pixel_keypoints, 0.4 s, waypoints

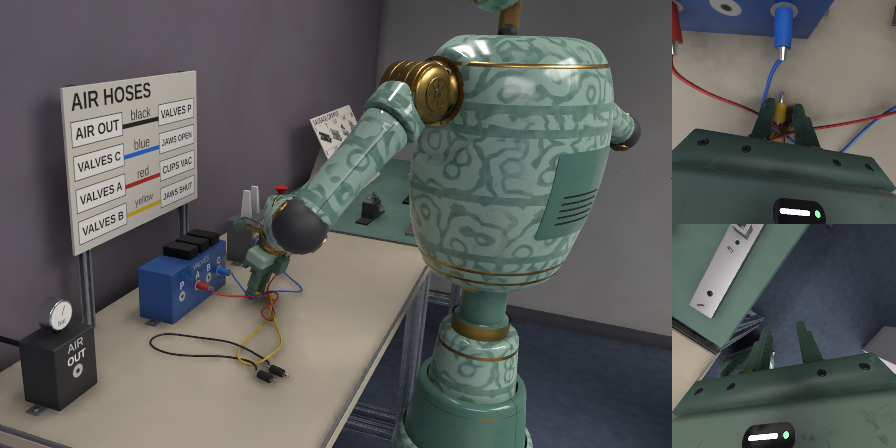R 432 -101 1843, -13 78 62, 86 -22 46, 34. L -179 148 1409, -35 82 46, 50 -25 83, 26. Base. Camera 625, 6 -94 -32

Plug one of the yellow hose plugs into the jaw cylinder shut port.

R658395500 L436534500422597491417601506 B500500500
